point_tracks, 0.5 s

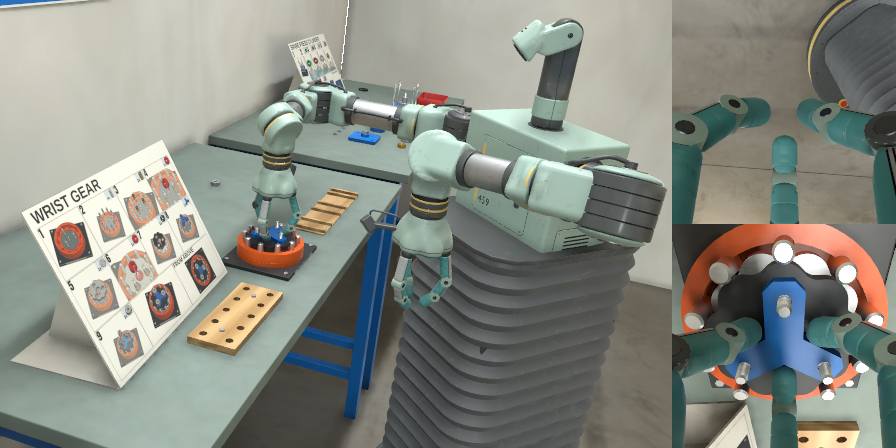R -141 15 1491, -11 91 39, 67 36 -65, 34, tips 0 -25 146, 22 12 146, -21 12 146. L 127 119 1124, -11 91 39, -32 -40 86, 21, tips 0 18 146, 16 -9 147, -16 -9 147. Base. Camera 676, 11 -91 -39
0: (274.4, 178.1, 1.444)
1: (263.1, 225.3, 1.508)
2: (278.0, 234.3, 1.473)
3: (0.000, -0.025, 0.146)
4: (0.022, 0.012, 0.146)
5: (-0.021, 0.012, 0.146)
10: (423.2, 229.0, 1.077)
11: (406.8, 289.3, 1.142)
12: (417.1, 301.6, 1.107)
13: (0.000, 0.018, 0.146)
14: (0.016, -0.009, 0.147)
15: (-0.016, -0.009, 0.147)
base: (0.000, 0.000, 0.000)

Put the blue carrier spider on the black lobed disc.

0: (275.5, 163.8, 1.432)
1: (263.4, 211.6, 1.498)
2: (279.9, 221.1, 1.460)
3: (0.000, -0.027, 0.146)
4: (0.024, 0.014, 0.146)
5: (-0.023, 0.013, 0.146)
10: (423.1, 228.9, 1.077)
11: (406.8, 289.3, 1.142)
12: (417.0, 301.5, 1.107)
14: (0.016, -0.009, 0.146)
15: (-0.017, -0.009, 0.146)
